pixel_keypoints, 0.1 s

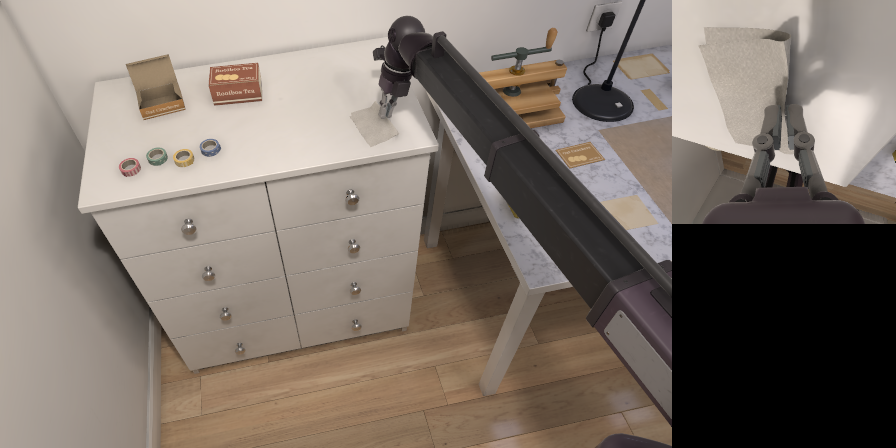R 116 -259 1253, -16 68 72, 90 -19 38, 4. Camera 1794, -5 -62 -78

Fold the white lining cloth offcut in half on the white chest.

R562264500538334493561330505
